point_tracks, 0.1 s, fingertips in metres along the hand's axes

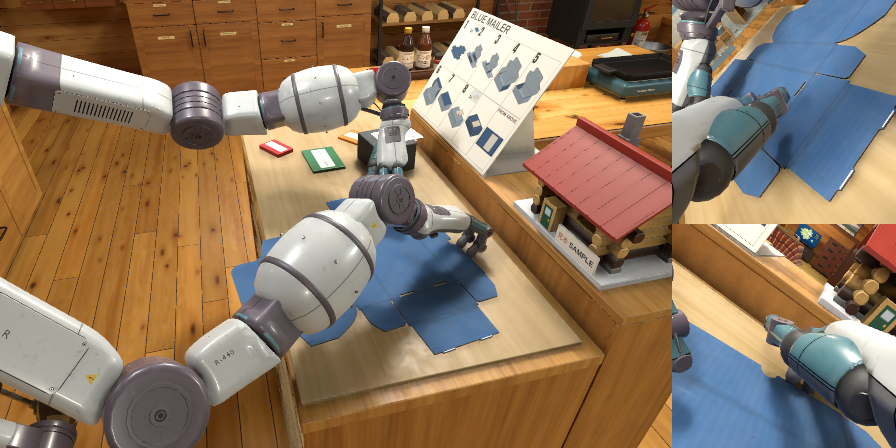R 219 72 958, 21 76 62, 91 -38 15, 0, tips 83 118 98, 33 101 130, 7 106 137. L 129 -68 1126, 12 82 57, 2 -57 82, 35, tips 72 -128 91, 38 -177 120, 6 -190 125. Base. Camera 1388, -1 -82 -57
0: (440.7, 212.8, 0.884)
1: (440.8, 261.3, 0.957)
2: (449.6, 257.3, 0.960)
3 thumb: (0.083, 0.118, 0.098)
4 index: (0.033, 0.101, 0.130)
5 middle: (0.007, 0.106, 0.137)
10: (387.4, 147.1, 1.058)
11: (389.4, 187.6, 1.149)
12: (391.2, 199.9, 1.103)
13 thumb: (0.072, -0.128, 0.091)
14 index: (0.038, -0.177, 0.120)
15 middle: (0.006, -0.190, 0.125)
base: (0.000, 0.000, 0.000)

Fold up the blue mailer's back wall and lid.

0: (430.6, 215.6, 0.880)
1: (431.0, 264.2, 0.953)
2: (439.9, 260.3, 0.956)
4 index: (0.033, 0.102, 0.130)
5 middle: (0.007, 0.105, 0.137)
10: (387.5, 147.3, 1.058)
11: (389.5, 187.7, 1.149)
12: (391.3, 200.0, 1.104)
13 thumb: (0.072, -0.128, 0.092)
14 index: (0.037, -0.177, 0.120)
15 middle: (0.006, -0.190, 0.126)
